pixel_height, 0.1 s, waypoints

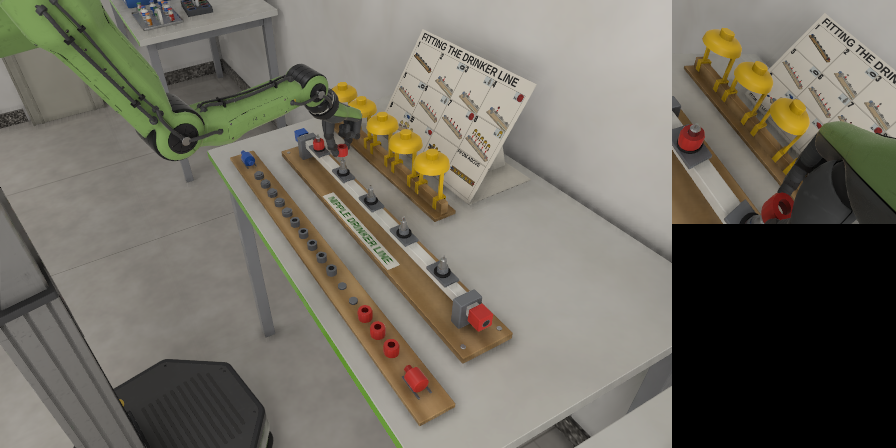R -29 639 1058, -1 100 0, 68 1 74, 12, tips 16 28 124, 15 64 125, 7 45 62, -10 43 56. Base. Camera 786, -4 63 77, 100 7 0

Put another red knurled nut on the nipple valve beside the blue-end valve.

R341153128500500500488t502515496i502487496m500500500r500499500 B500500500
